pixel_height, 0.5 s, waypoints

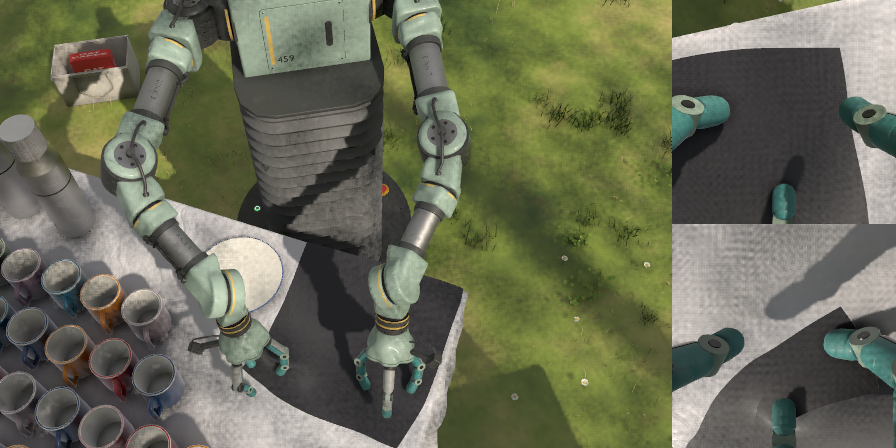R -207 1253 495, 17 96 -24, 38 16 91, 60, tips 0 -38 147, 32 20 146, -33 19 147. L 37 1251 452, -6 86 -51, -8 -52 -85, 80, tips 0 48 147, 42 -24 147, -42 -24 147. Camera 1278, -4 83 56, 100 5 0

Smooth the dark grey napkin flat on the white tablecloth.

R258389022500500500501t500500500i501499501m500500500 L387393022500500501503t500500500i501496501m500501500
